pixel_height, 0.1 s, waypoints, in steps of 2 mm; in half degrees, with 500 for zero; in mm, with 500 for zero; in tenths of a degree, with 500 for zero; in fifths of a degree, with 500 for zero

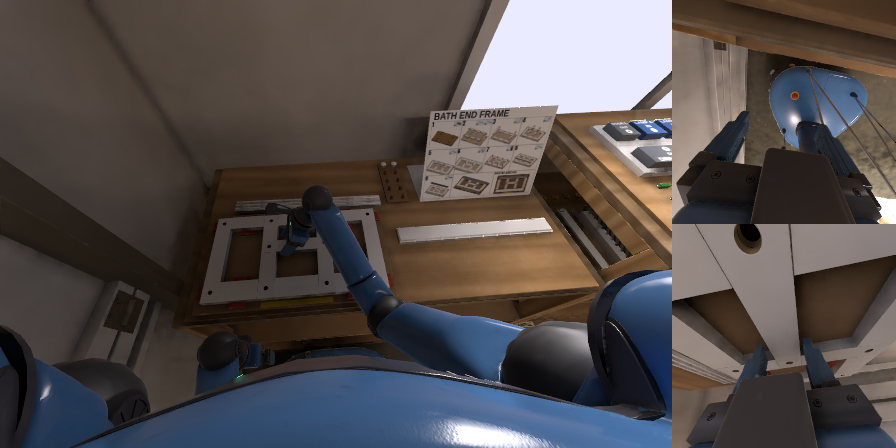R -155 646 363, -49 87 -4, 9 0 -100, 52. L -230 758 57, 0 100 0, 100 0 8, 94. Base. Head -4 56. Camera 1502, 0 83 56, 100 0 0

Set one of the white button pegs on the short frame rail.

R285239435500500501500 L252360372500500500500 B500500500 E497500
